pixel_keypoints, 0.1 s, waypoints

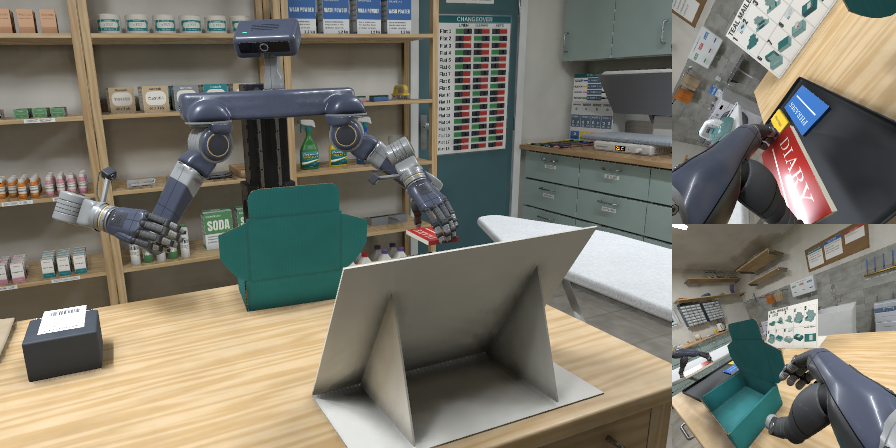R -362 23 1224, 80 39 46, 52 -7 -85, 50, tips 15 14 124, 21 79 126, 4 79 126, -12 80 122, -28 81 110. L 248 27 1419, 26 92 29, -32 -20 93, 96, tips 16 22 118, 21 -114 119, 4 -114 121, -13 -112 119, -28 -106 100. Base. Camera 1347, -3 -97 -25

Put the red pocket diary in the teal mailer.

R287482500334515500343512500t500500500i500500500m500500500r500500500l500500500 L569439495574498493586512488t497486504i500512505m500507502r500505502l500500500 B500500500
